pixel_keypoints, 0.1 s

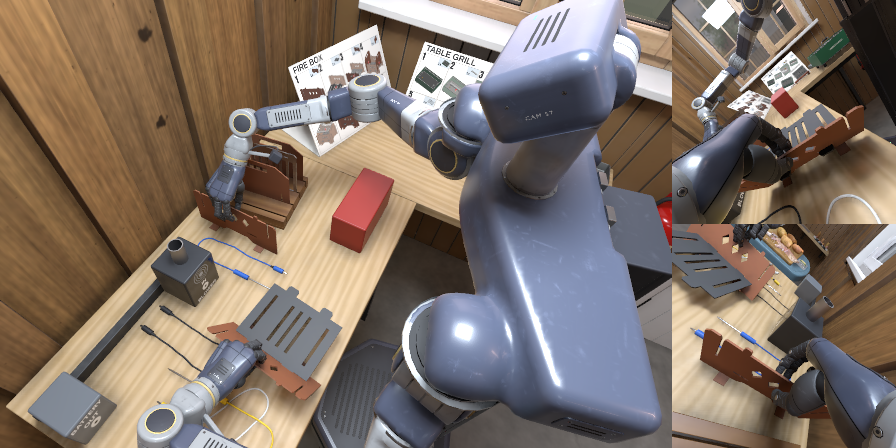R -271 -34 1043, -8 60 80, -45 69 -56, 21, tips 15 29 124, 23 65 126, 6 65 125, -10 40 66, -21 39 60. L -168 287 822, 16 24 96, -52 85 -12, 0, tips 15 -42 123, 24 -54 125, 6 -55 125, -10 -43 56, -22 -41 51. Base. Camera 1793, 8 -60 -80

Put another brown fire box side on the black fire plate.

R391433500401473498394485502t500502500i500498500m500498500l500500500 L394715499415711499420698499t503480491i498511495m499510495r500500500l500500500 B500500500
